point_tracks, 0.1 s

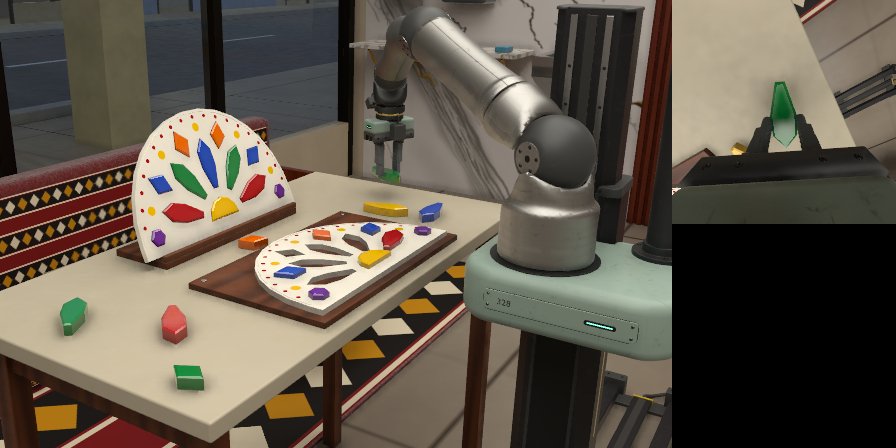R 123 -129 1823, 0 95 32, 86 -16 49, 35. Base. Camera 527, 1 -95 -32
0: (388.4, 117.6, 1.784)
1: (377.4, 169.7, 1.809)
2: (396.8, 166.6, 1.836)
base: (0.000, 0.000, 0.000)

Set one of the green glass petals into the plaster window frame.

0: (388.3, 117.2, 1.783)
1: (378.7, 169.0, 1.810)
2: (395.1, 166.4, 1.833)
